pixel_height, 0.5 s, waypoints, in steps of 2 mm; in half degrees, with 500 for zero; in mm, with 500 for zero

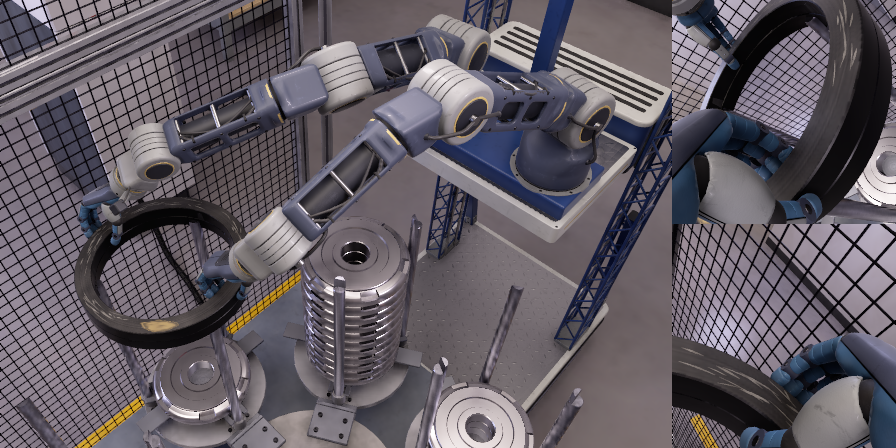R -418 874 749, -11 95 -29, -93 0 38, 37, tips 13 16 104, 18 65 105, 3 66 105, -10 67 102. L -175 875 628, -3 100 -4, 90 0 -44, 28, tips 13 -23 103, 18 -61 104, 4 -65 104, -10 -67 102. Camera 1940, 0 75 66, 100 0 0

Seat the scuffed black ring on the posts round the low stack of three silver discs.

R102234533500500500472t500512500i500490500m500485500r500485500 L230289532500500500501t499506502i500497501m500514501r500511500
